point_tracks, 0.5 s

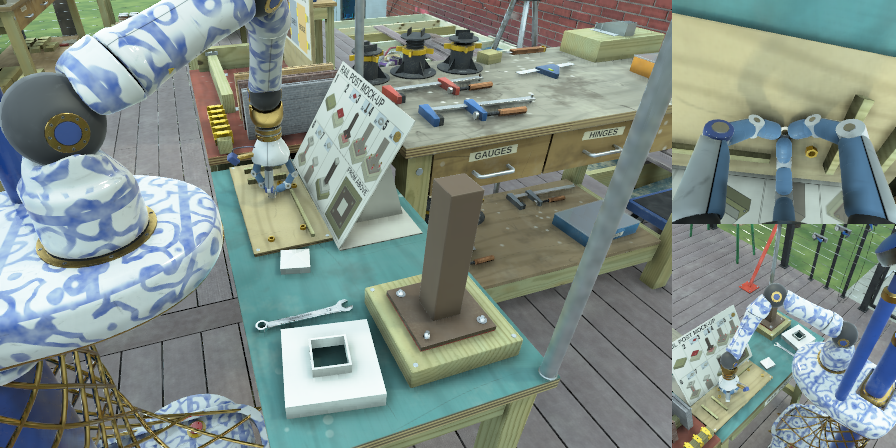R -153 -77 1127, 1 82 57, 4 -57 82, 10, tips 0 -12 133, 12 7 132, -11 7 132. Base. Camera 1349, -2 -82 -57
0: (269.1, 147.5, 1.058)
1: (272.6, 195.0, 1.114)
2: (274.5, 188.8, 1.139)
3: (0.000, -0.012, 0.133)
4: (0.012, 0.007, 0.132)
5: (-0.011, 0.007, 0.132)
base: (0.000, 0.000, 0.000)

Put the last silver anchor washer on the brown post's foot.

0: (268.9, 145.1, 1.055)
1: (272.7, 191.8, 1.115)
2: (274.0, 187.7, 1.132)
3: (0.000, -0.009, 0.130)
4: (0.007, 0.004, 0.129)
5: (-0.007, 0.004, 0.130)
